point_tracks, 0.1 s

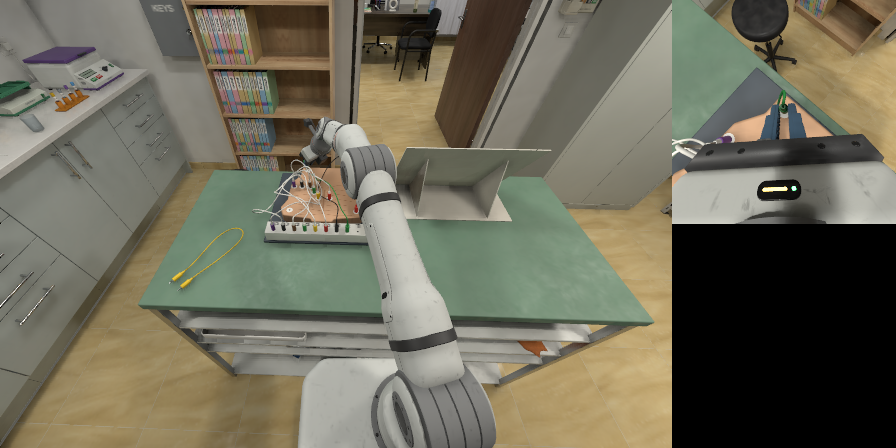R -108 -237 1024, -39 25 89, 72 -52 46, 11. Base. Head 0 48. Camera 690, 0 -67 -74
0: (317.5, 146.6, 0.918)
1: (304.2, 163.8, 1.017)
2: (310.4, 160.5, 1.032)
base: (0.000, 0.000, 0.000)
head: (-0.001, 0.838)

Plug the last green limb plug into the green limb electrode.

0: (317.5, 147.3, 0.919)
1: (305.4, 163.9, 1.021)
2: (309.4, 161.7, 1.030)
